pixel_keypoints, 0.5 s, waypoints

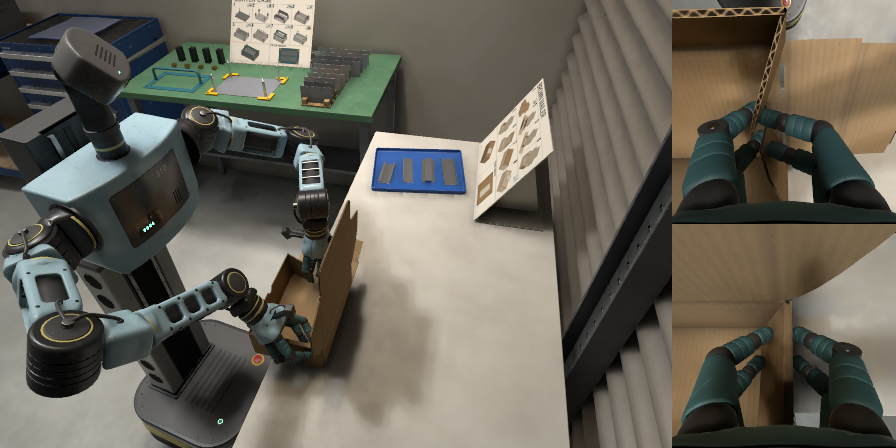R -70 272 951, 67 65 36, -26 66 -70, 18, tips 19 -18 131, 19 15 131, -19 15 131, -19 -30 132. L -41 118 1139, 5 74 67, 30 -65 69, 0, tips 19 -17 115, 19 -31 134, -19 -25 134, -19 -11 113. Base. Camera 1687, -6 -74 -67

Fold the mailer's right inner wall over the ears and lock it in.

R426640496467683490464694503t500530483i500459472m500459471r500547476 L480518500485562501482572501t500491490i500524495m500519495r500490491 B500500500
